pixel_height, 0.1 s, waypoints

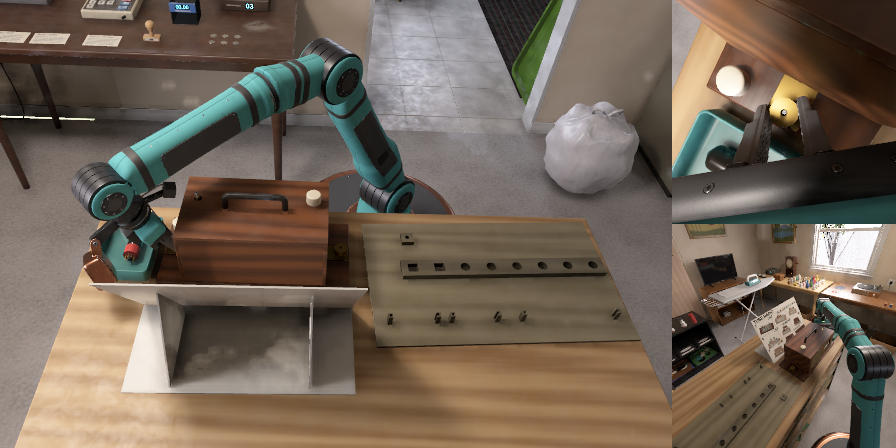R -302 907 803, 35 89 29, 64 0 -77, 27. Camera 954, 4 72 69, 100 -5 0

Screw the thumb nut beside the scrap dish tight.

R171239046500619500492
